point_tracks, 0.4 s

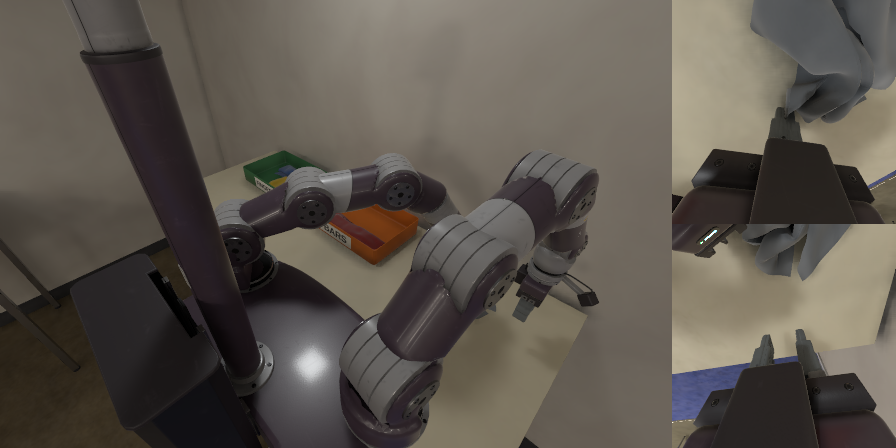R 451 205 762, 3 78 62, 73 -44 52, 34. L 309 226 885, 2 78 62, 87 29 -39, 2. Base. Camera 760, -3 -78 -62
0: (542.0, 274.6, 0.687)
1: (518.4, 315.3, 0.748)
2: (527.7, 302.2, 0.776)
10: (455.1, 274.7, 0.811)
11: (450.0, 305.6, 0.881)
12: (442.0, 302.5, 0.890)
base: (0.000, 0.000, 0.000)

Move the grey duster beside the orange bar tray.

0: (541.9, 274.6, 0.687)
1: (518.3, 315.3, 0.748)
2: (527.7, 302.2, 0.776)
10: (454.0, 273.9, 0.805)
11: (448.5, 304.9, 0.876)
12: (441.2, 302.1, 0.884)
